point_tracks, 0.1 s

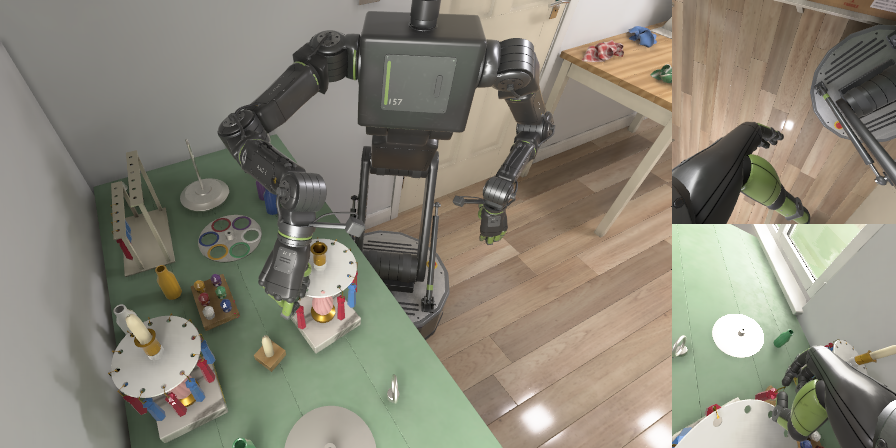R -72 148 762, 5 62 79, -38 74 -56, 3, tips 18 33 107, 18 58 109, 6 45 62, -10 43 56, -22 42 51. L 467 -9 1283, 18 -13 98, -12 -99 -11, 96, tips 15 12 123, 21 -106 124, 4 -106 125, -13 -107 122, -28 -104 102. Base. Camera 1630, -1 -69 -73
0: (287.9, 267.9, 0.667)
1: (299.3, 296.2, 0.768)
2: (294.1, 306.6, 0.755)
3: (0.018, 0.033, 0.107)
4: (0.018, 0.058, 0.109)
5: (0.006, 0.045, 0.062)
6: (-0.010, 0.043, 0.056)
7: (-0.022, 0.042, 0.051)
10: (488.7, 225.2, 1.166)
11: (480.0, 202.0, 1.276)
12: (482.8, 238.0, 1.289)
13: (0.015, 0.012, 0.123)
14: (0.021, -0.106, 0.124)
15: (0.004, -0.106, 0.125)
16: (-0.013, -0.107, 0.122)
17: (-0.028, -0.104, 0.102)
base: (0.000, 0.000, 0.000)

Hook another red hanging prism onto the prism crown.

0: (291.3, 260.0, 0.676)
1: (301.5, 291.1, 0.774)
2: (297.5, 300.0, 0.763)
3: (0.018, 0.035, 0.105)
4: (0.019, 0.051, 0.105)
5: (0.006, 0.044, 0.063)
6: (-0.010, 0.042, 0.056)
7: (-0.021, 0.041, 0.052)
10: (488.7, 225.1, 1.166)
11: (479.9, 202.0, 1.277)
12: (482.8, 237.9, 1.289)
base: (0.000, 0.000, 0.001)
